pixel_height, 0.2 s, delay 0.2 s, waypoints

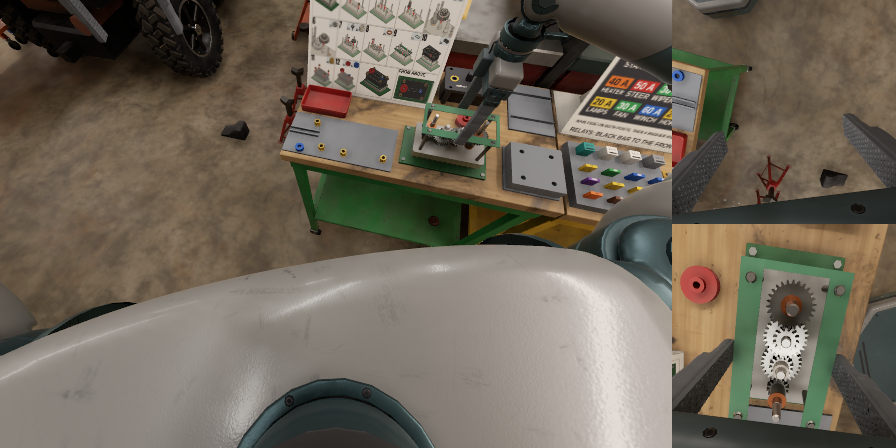R 324 440 447, 0 100 0, -25 0 -97, 107. L -369 258 490, 0 100 0, -98 0 -18, 128. Head -10 69. Camera 553, 0 93 36, 100 0 0

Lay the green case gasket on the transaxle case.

R461123105500500500490 L137027294500500500500 E497497
